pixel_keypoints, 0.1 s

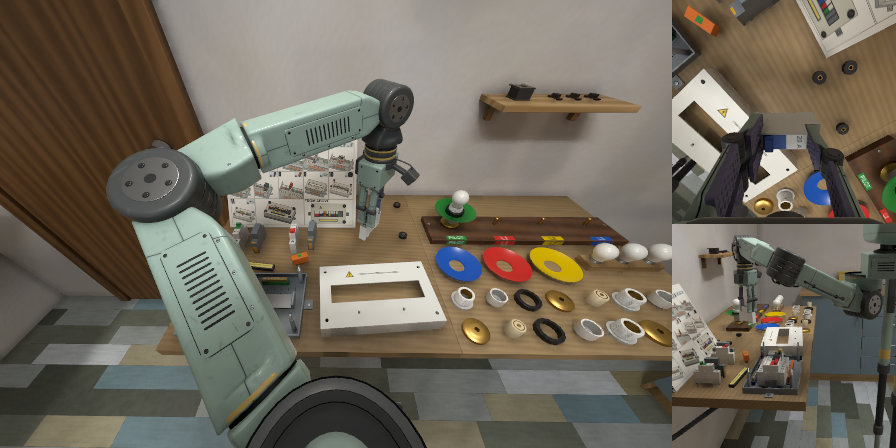R 89 -28 557, 0 74 67, 57 -55 61, 44. Base. Head 0 42. Camera 516, 0 -74 -67

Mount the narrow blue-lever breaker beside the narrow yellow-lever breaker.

R522424459514500467523481463 B500500500
